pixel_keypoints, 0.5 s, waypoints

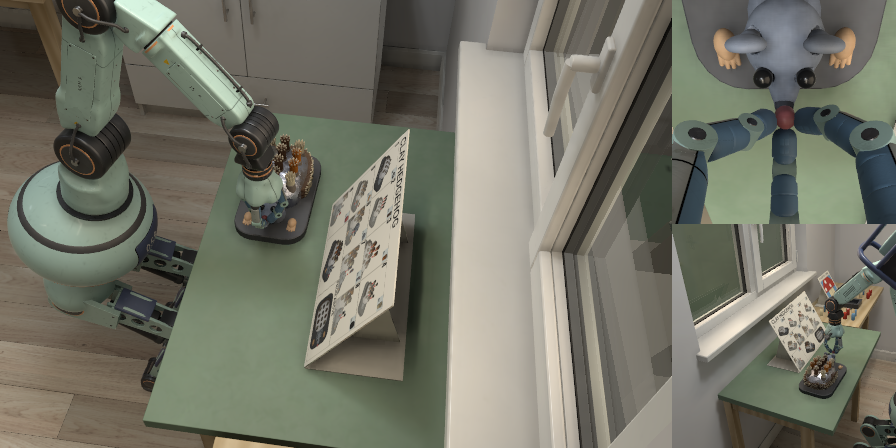R -155 -10 1443, -2 63 78, 76 51 -39, 8, tips 0 -14 146, 14 8 147, -4 3 145. Base. Camera 1210, 2 -63 -78

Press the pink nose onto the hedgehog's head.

R423436503423489501429496504t500503499i497498498m501499499 B500500500
